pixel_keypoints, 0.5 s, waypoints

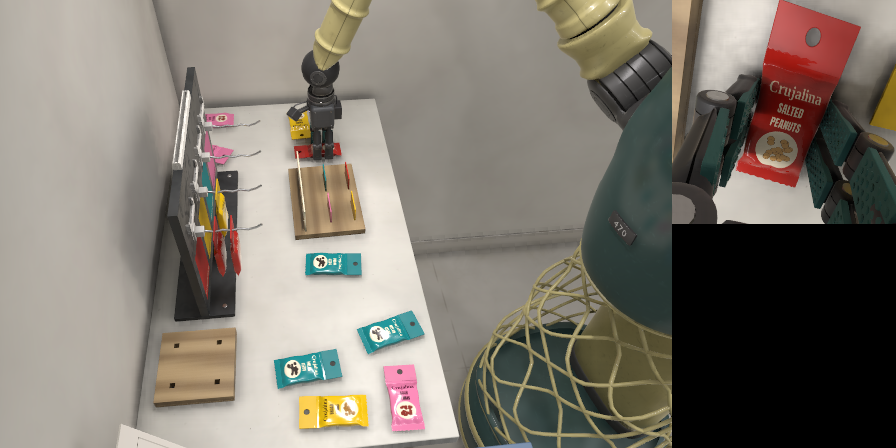R -37 -201 1409, -1 66 75, -13 -75 65, 46. Base. Camera 951, 0 -66 -75

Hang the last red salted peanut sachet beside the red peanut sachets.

R503308411479375411479352409 B500500500
